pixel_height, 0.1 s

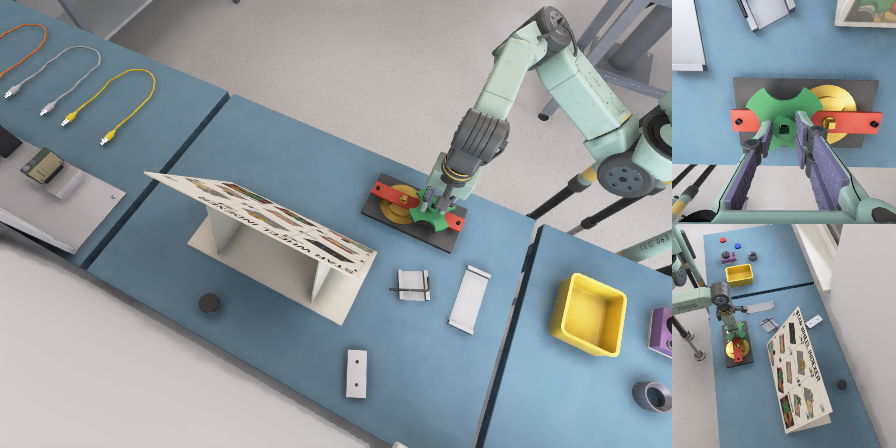R 241 686 353, 0 100 0, -90 0 44, 28. Base. Camera 776, 2 92 40, 100 -2 0

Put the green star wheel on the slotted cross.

R434203088500501500472 B500500500
